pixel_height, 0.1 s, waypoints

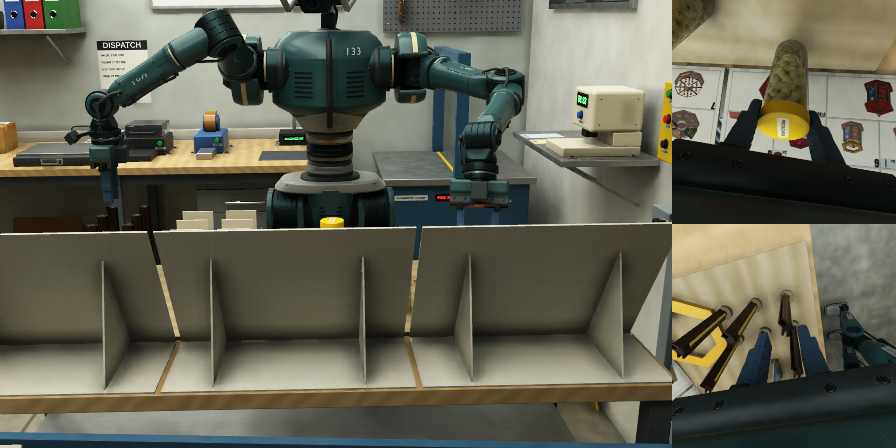R -518 397 1636, 0 100 -1, -1 1 100, 32. L 265 429 1344, -8 92 -39, 98 0 -20, 50. Base. Camera 597, 0 28 96, 100 1 0

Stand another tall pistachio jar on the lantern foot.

R110195200 L455190265500514500490 B500500500
